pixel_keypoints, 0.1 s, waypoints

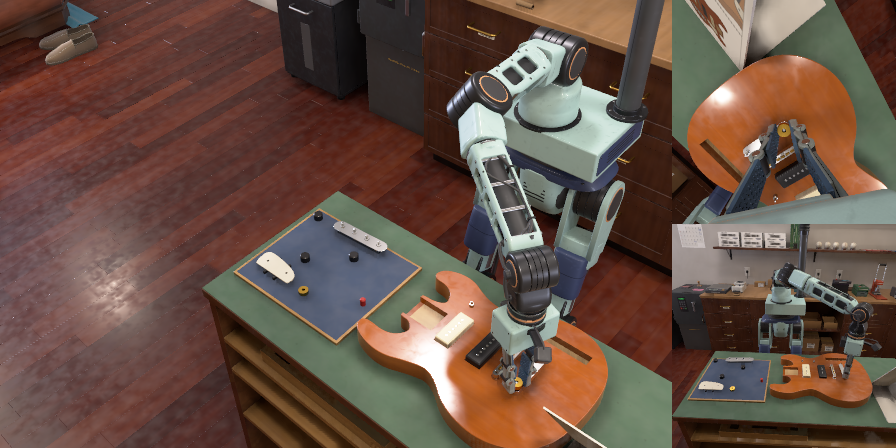R 326 277 1408, 7 74 67, -91 33 -26, 21. Base. Camera 2097, -7 -74 -67

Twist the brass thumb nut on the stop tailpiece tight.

R684664500690717503667738497 B500500500
